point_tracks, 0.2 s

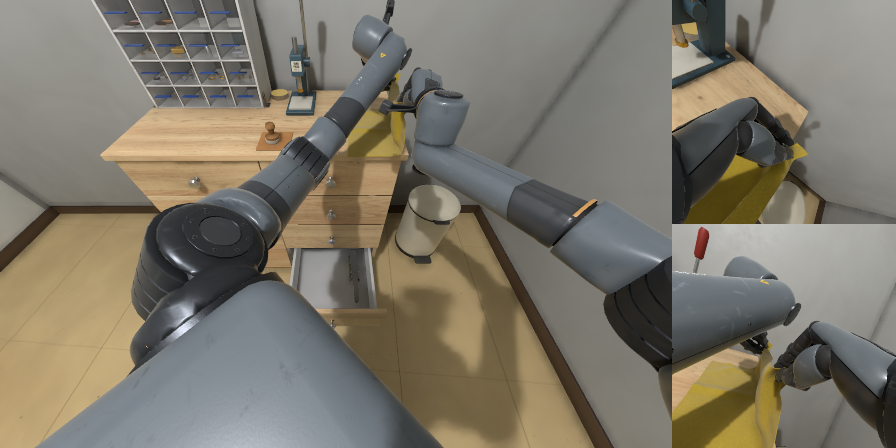R 170 -302 559, -10 -10 99, 29 -95 -6, 0, tips 16 40 124, 24 52 125, 6 53 125, -12 46 121. L 171 -466 716, 77 3 64, 60 28 -75, 0, tips 16 -38 124, 24 -52 125, 6 -51 125, -13 -48 121. Camera 1161, 0 -63 -78
0: (428.1, 75.1, 0.440)
1: (402.0, 105.9, 0.560)
2: (404.5, 97.9, 0.559)
3: (0.016, 0.040, 0.124)
4: (0.024, 0.052, 0.125)
5: (0.006, 0.053, 0.125)
6: (-0.012, 0.046, 0.121)
10: (362.3, 58.3, 0.640)
11: (390.8, 76.4, 0.708)
12: (385.9, 77.7, 0.723)
13: (0.016, -0.038, 0.124)
14: (0.024, -0.052, 0.125)
15: (0.006, -0.051, 0.125)
16: (-0.013, -0.048, 0.121)

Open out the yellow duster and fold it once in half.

0: (414.7, 82.4, 0.453)
1: (392.4, 112.0, 0.572)
2: (394.6, 104.1, 0.571)
3: (0.018, 0.055, 0.119)
4: (0.023, 0.043, 0.122)
5: (0.006, 0.047, 0.123)
6: (-0.013, 0.047, 0.121)
10: (356.3, 62.5, 0.650)
11: (384.6, 81.1, 0.720)
12: (379.8, 82.4, 0.735)
13: (0.018, -0.050, 0.120)
14: (0.023, -0.045, 0.123)
15: (0.006, -0.048, 0.123)
16: (-0.013, -0.047, 0.121)
